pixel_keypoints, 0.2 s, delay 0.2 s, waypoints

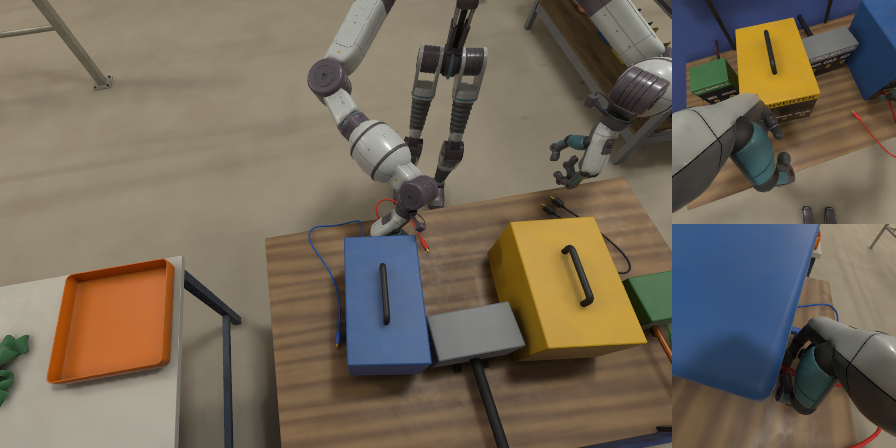R 176 92 1188, 27 69 67, -95 10 29, 2, tips 23 41 133, 28 72 136, 9 56 79. L 602 -158 1020, -33 10 94, -19 -98 4, 13, tips 24 -34 133, 26 -82 135, 9 -54 93. Base. Camera 1148, -6 -47 -88

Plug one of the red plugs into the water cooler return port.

R546503499559541498549541501t500495500i499504499m500500500 L758395499715407499716419499t500500500i500499500m500500500 B500499500
